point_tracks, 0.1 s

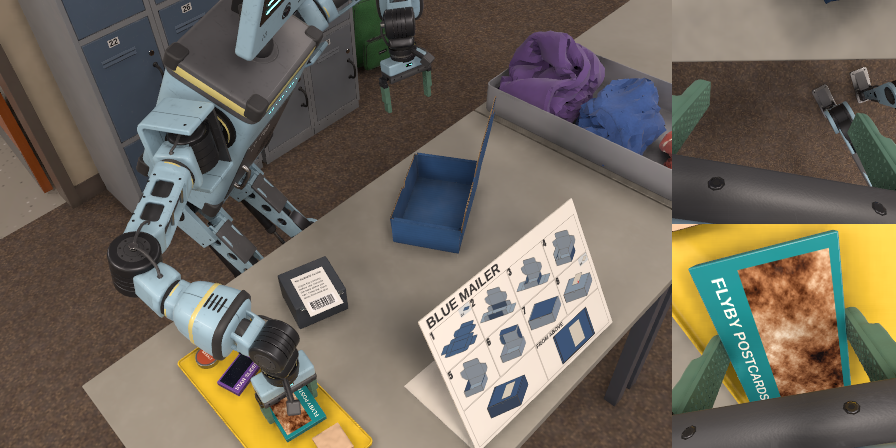R -88 355 1299, 9 68 73, -85 44 -30, 88. L 187 -324 1712, 16 77 62, -87 40 -27, 110. Base. Camera 1188, -9 -69 -72
0: (281.1, 371.2, 1.212)
1: (313.7, 388.6, 1.316)
2: (266.2, 417.1, 1.283)
10: (402.4, 55.7, 1.637)
11: (385.8, 107.2, 1.694)
12: (427.8, 89.7, 1.729)
base: (0.000, 0.000, 0.000)

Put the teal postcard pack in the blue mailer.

0: (279.1, 350.2, 1.174)
1: (310.8, 370.9, 1.276)
2: (266.5, 397.6, 1.246)
10: (402.4, 55.6, 1.637)
11: (385.7, 107.1, 1.694)
12: (427.8, 89.6, 1.729)
